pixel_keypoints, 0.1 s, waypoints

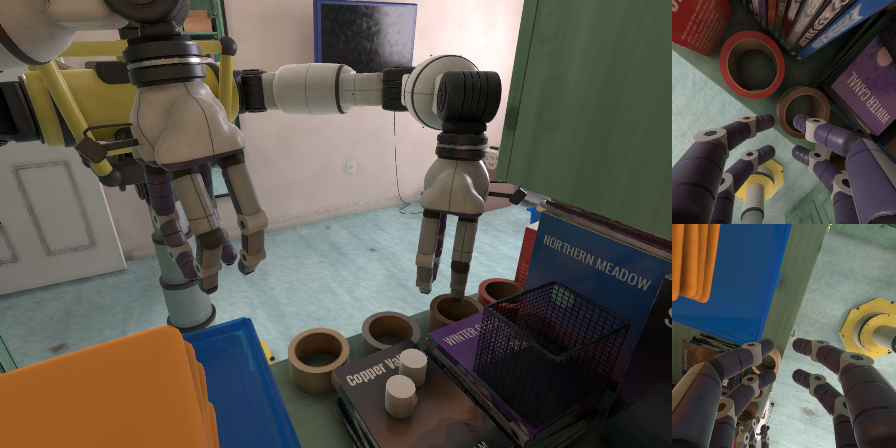R -167 54 520, 12 93 36, -68 -19 71, 29, tips 30 -28 235, 29 27 235, -29 27 235, -29 -27 235. L 209 109 716, -3 95 30, -40 27 -88, 29, tips 29 27 235, 29 -27 234, -29 -27 235, -29 27 235. Camera 482, -2 -91 -42

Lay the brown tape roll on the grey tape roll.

R360433500390563496373548503t500500500i500501500m500501500r500499500 L612523523603617519606599525t500500500i500500501m500499500r500501500
